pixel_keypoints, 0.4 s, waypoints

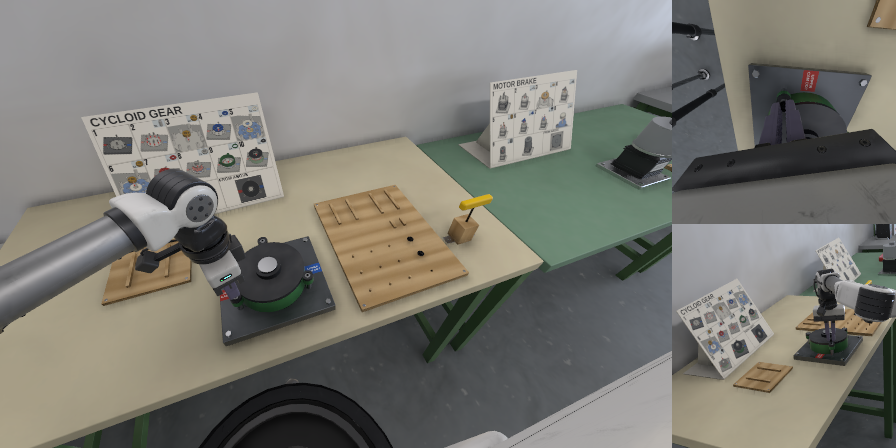R -200 124 514, 0 70 71, -61 -56 56, 8. Base. Camera 535, 0 -70 -72

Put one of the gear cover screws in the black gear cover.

R375539509398603511394592503 B500500500
